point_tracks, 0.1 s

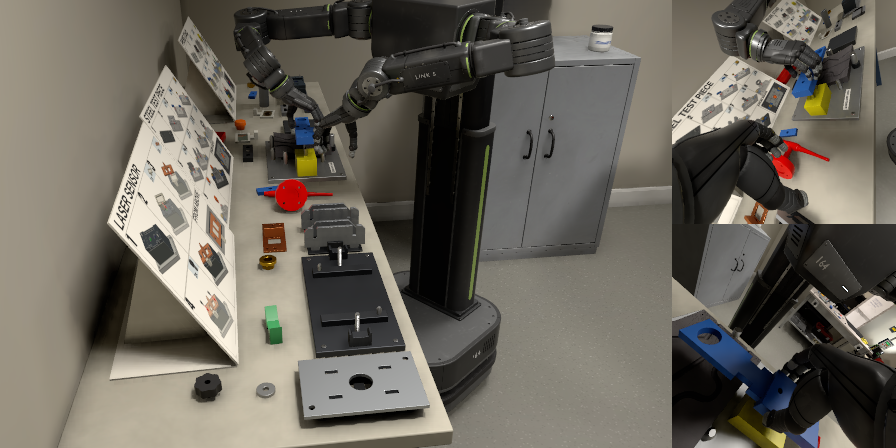R -79 -242 1598, 2 88 47, 99 -8 11, 44, tips 12 10 104, 18 67 105, 3 67 105, -10 67 103, -23 62 92. L 6 -165 1391, 0 89 47, 85 25 -47, 53, tips 13 -7 105, 17 -72 105, 3 -72 105, -10 -73 102, -23 -74 92. Base. Camera 644, 0 -88 -47
0: (302.0, 82.6, 1.541)
1: (291.6, 129.6, 1.594)
2: (316.4, 128.0, 1.601)
3: (0.012, 0.010, 0.104)
4: (0.018, 0.067, 0.105)
5: (0.003, 0.067, 0.105)
6: (-0.010, 0.067, 0.103)
7: (-0.023, 0.062, 0.092)
10: (337.6, 96.3, 1.335)
11: (351.6, 152.1, 1.374)
12: (324.0, 145.9, 1.408)
13: (0.013, -0.007, 0.105)
14: (0.017, -0.072, 0.105)
15: (0.003, -0.072, 0.105)
16: (-0.010, -0.073, 0.102)
17: (-0.023, -0.074, 0.092)
base: (0.000, 0.000, 0.000)

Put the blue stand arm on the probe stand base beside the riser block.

0: (301.9, 84.2, 1.543)
1: (294.4, 130.9, 1.597)
2: (313.4, 129.7, 1.603)
3: (0.013, 0.044, 0.094)
4: (0.017, 0.048, 0.101)
5: (0.003, 0.056, 0.102)
6: (-0.010, 0.062, 0.102)
7: (-0.023, 0.061, 0.092)
10: (337.7, 96.4, 1.335)
11: (351.6, 152.1, 1.374)
12: (324.0, 146.0, 1.408)
13: (0.013, -0.006, 0.105)
